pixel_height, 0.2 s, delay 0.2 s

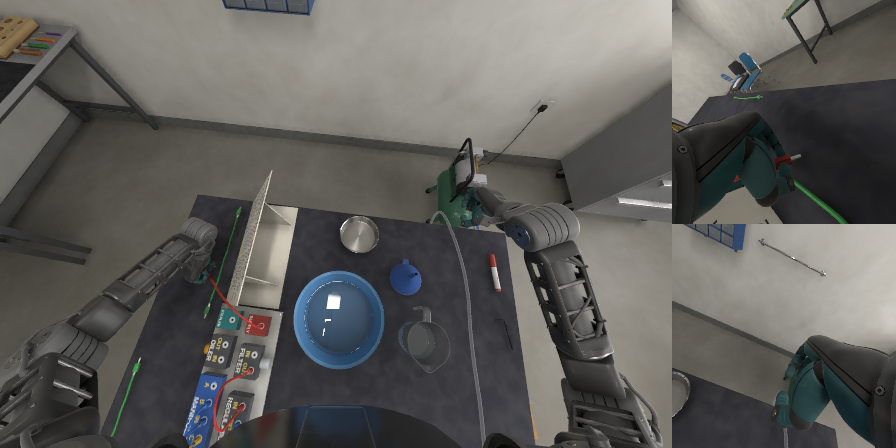R 348 566 253, -16 99 4, 24 0 97, 12, tips 17 28 107, 17 66 107, 7 44 74, -10 41 66. L -457 816 125, 12 99 -10, 64 0 77, 2, tips 18 -34 106, 18 -58 108, 7 -44 67, -10 -40 60. Base. Head 0 69. Camera 856, 0 93 36, 100 0 0

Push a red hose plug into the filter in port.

R461212290500500500499t500500500i500500500m500500500r500500499 L207273047500500500498t502483490i504517489m500500496r500499497 B500500500
